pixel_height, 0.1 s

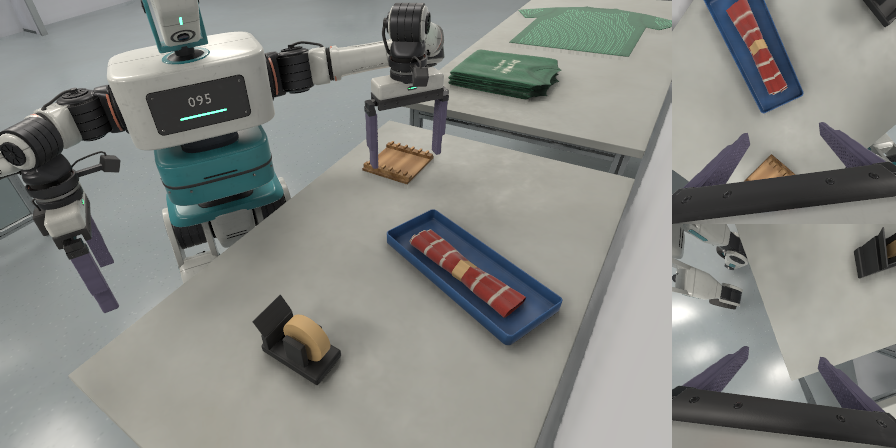R -443 532 536, 4 100 -8, 45 -9 -89, 128. L 108 482 807, 0 100 0, -96 0 -27, 128. Base. Camera 659, -5 63 77, 100 8 0

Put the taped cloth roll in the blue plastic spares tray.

R105279128500500500500 L403152179500501501501 B500500500
